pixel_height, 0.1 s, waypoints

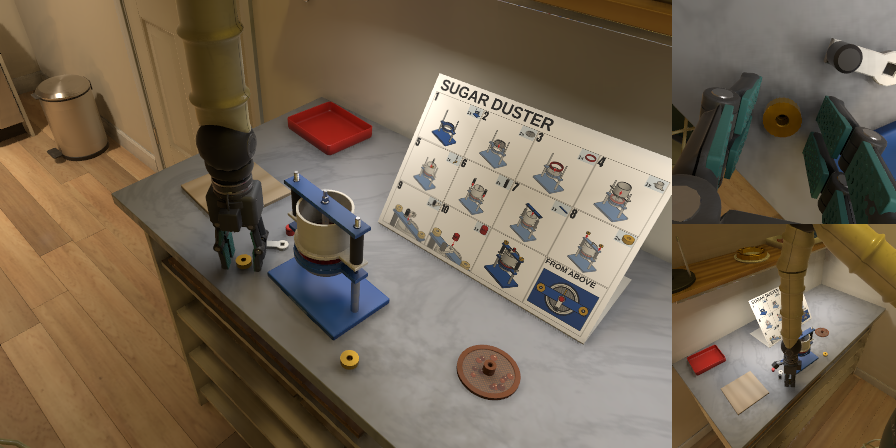R -164 651 677, 0 100 0, 100 0 -10, 45. Base. Camera 680, 0 65 76, 100 0 0

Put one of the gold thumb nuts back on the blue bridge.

R243256021500499500500 B500500500
